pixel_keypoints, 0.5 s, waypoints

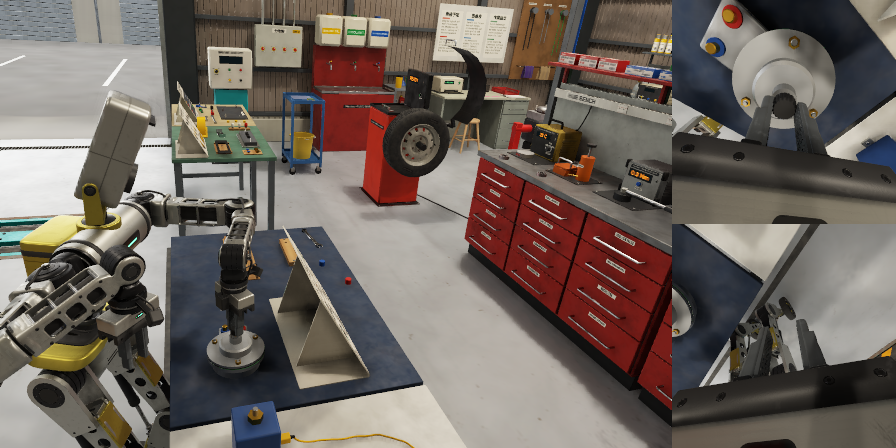R -399 264 950, -6 91 41, -39 35 -85, 29. L -261 269 1239, -6 91 41, 68 34 -65, 26. Base. Camera 886, 6 -91 -41

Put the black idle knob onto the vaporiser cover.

R293620500 L399597503404660504395650500 B500500500
